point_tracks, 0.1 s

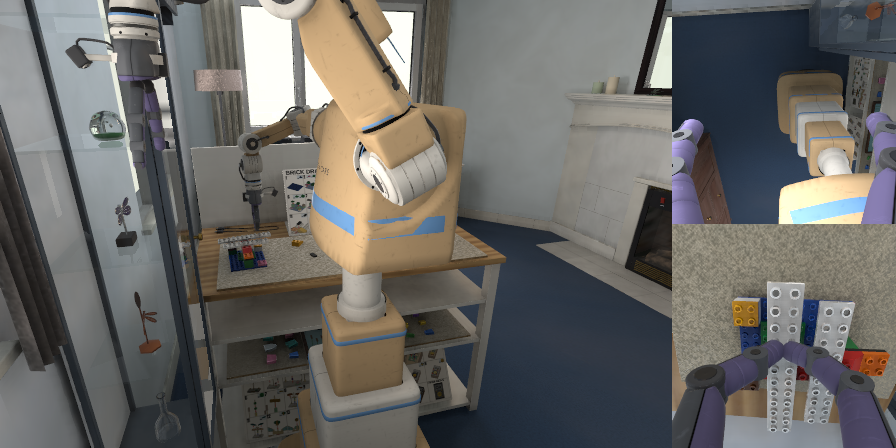R -295 10 1416, 0 94 35, 31 33 -89, 0, tips 0 -8 145, 0 6 145. L -277 -112 569, -4 94 34, -24 -34 91, 126, tips 0 75 146, 0 -74 147. Base. Camera 641, -1 -94 -35
0: (253.2, 194.6, 1.374)
1: (255.4, 224.8, 1.425)
2: (256.1, 226.6, 1.407)
3: (0.000, -0.008, 0.145)
4: (0.000, 0.006, 0.145)
10: (138.2, 61.2, 0.528)
11: (158.6, 141.1, 0.636)
12: (138.1, 157.3, 0.503)
13: (0.000, 0.075, 0.146)
14: (0.000, -0.074, 0.147)
base: (0.000, 0.000, 0.000)

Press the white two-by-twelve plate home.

0: (253.2, 194.6, 1.374)
1: (255.4, 224.6, 1.427)
2: (256.2, 226.7, 1.406)
3: (0.000, -0.011, 0.146)
4: (0.000, 0.010, 0.146)
10: (138.1, 61.3, 0.528)
11: (158.5, 141.2, 0.636)
12: (138.0, 157.4, 0.503)
